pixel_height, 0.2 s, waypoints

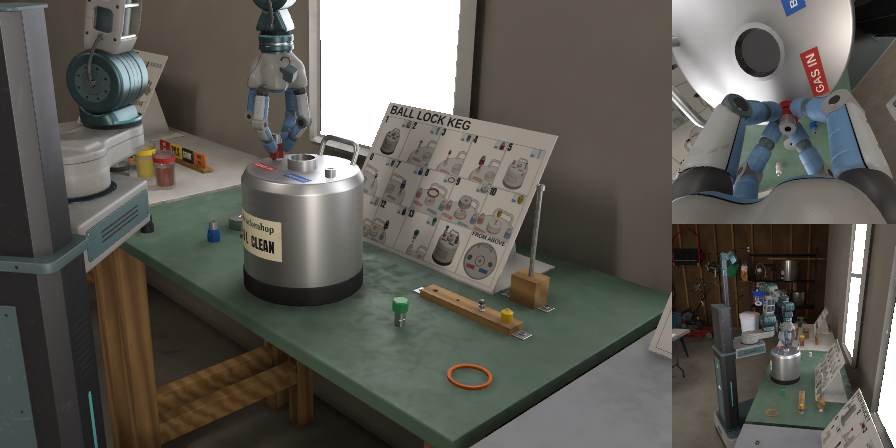R -101 307 1285, 0 100 0, -89 0 46, 16, tips 0 -17 157, 23 0 157, 0 18 157, -13 0 156. Base. Camera 554, 0 34 94, 100 -1 0

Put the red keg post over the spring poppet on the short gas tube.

R278141246500541500485t500510495i482500491m501482490r510500495 B500500500
